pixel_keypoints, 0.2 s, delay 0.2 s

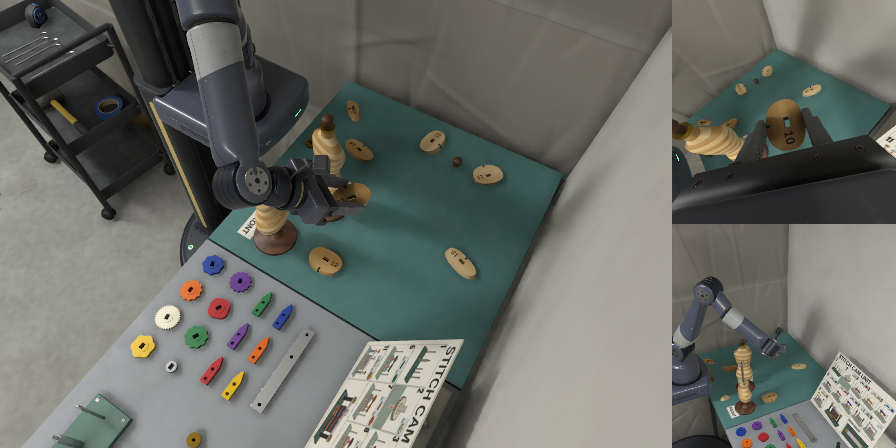R 23 -51 858, 72 3 69, 43 77 -48, 52. Base. Camera 986, 1 -53 -85

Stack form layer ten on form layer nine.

R412416469447395484471425496 B500500500
